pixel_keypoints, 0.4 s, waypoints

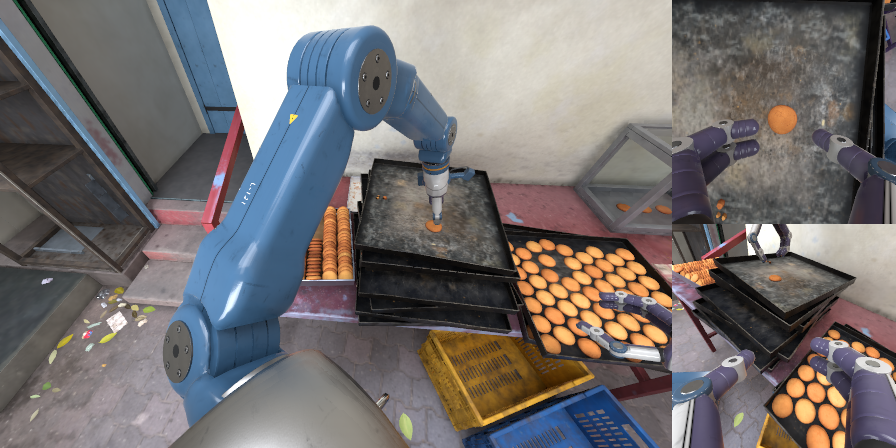R 512 175 489, -43 -22 88, 80 -53 26, 61, tips 0 -41 146, 12 37 147, -12 37 147. L 277 -34 692, 29 67 69, -22 74 -63, 53, tips 0 38 138, 12 -32 132, -12 -32 132. Camera 1467, -2 -68 -73

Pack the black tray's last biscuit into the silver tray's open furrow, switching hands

R856684517747646514766609513t500504500i500500500m500500500 L610431511602496518602472512t500495494i500501498m500501498
